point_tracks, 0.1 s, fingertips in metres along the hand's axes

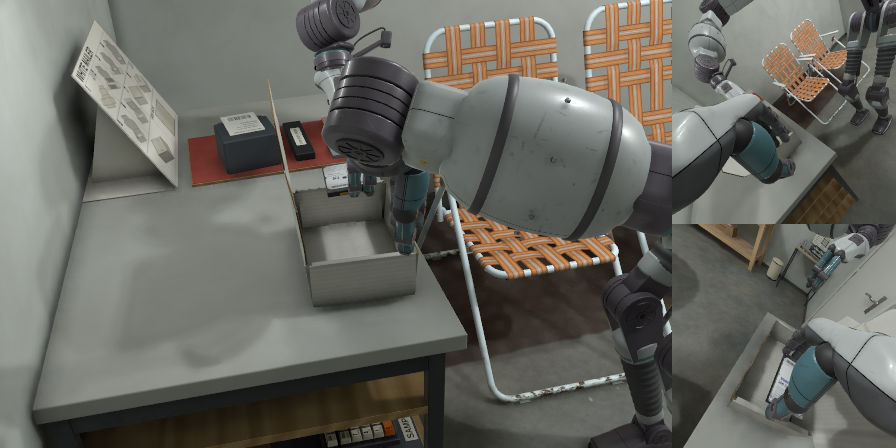R 37 -92 1218, 6 86 51, 14 50 -85, 95, tips 21 0 154, 30 115 155, 5 115 155. L 91 5 914, 7 81 58, -17 58 -80, 33, tips 22 -31 153, 30 -85 155, 6 -85 154. Base. Camera 1470, -6 -86 -50
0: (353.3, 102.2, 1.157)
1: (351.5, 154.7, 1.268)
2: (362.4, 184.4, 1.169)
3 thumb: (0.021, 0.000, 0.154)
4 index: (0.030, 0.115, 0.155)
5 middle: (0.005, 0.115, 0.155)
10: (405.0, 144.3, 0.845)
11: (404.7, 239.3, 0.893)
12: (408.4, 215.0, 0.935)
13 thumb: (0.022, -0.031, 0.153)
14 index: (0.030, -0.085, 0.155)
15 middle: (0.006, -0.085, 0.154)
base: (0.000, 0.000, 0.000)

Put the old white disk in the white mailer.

0: (357.6, 119.3, 1.115)
1: (355.9, 174.3, 1.219)
2: (366.0, 202.3, 1.132)
3 thumb: (0.022, 0.014, 0.155)
4 index: (0.030, 0.106, 0.156)
5 middle: (0.006, 0.111, 0.155)
10: (405.5, 146.2, 0.846)
11: (405.3, 241.0, 0.895)
12: (409.0, 216.5, 0.937)
13 thumb: (0.021, -0.031, 0.153)
14 index: (0.030, -0.084, 0.155)
